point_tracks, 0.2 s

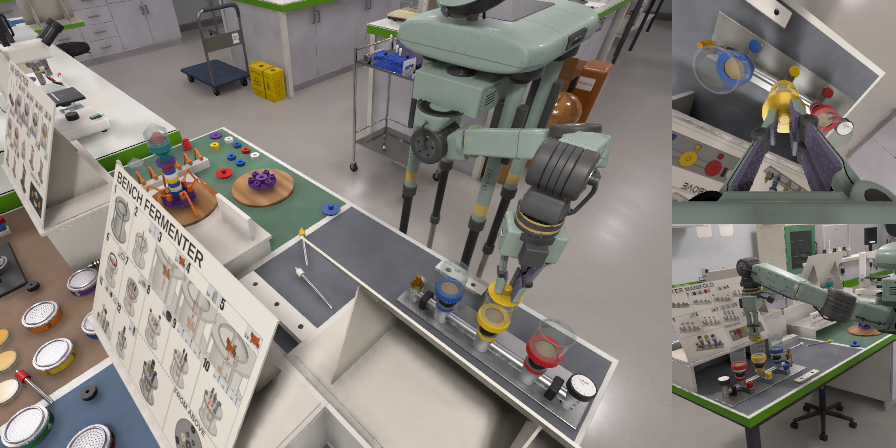R 307 111 658, 2 75 66, 97 16 -21, 14. Base. Camera 729, -2 -75 -66
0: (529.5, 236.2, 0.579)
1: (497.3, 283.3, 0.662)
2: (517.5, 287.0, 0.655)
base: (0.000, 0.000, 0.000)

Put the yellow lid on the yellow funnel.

0: (527.9, 239.8, 0.585)
1: (497.8, 286.4, 0.667)
2: (514.5, 289.4, 0.661)
